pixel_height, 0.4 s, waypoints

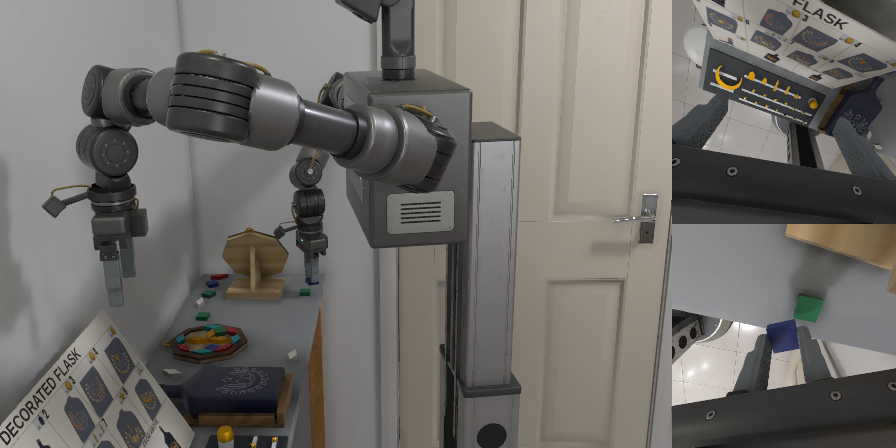R -87 749 1962, 0 100 0, -39 0 92, 28. L -337 419 1087, 0 100 0, -10 0 99, 110. Base. Camera 814, -1 29 96, 100 3 0

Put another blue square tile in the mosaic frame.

R300284068500458500495 L122282395 B500500500
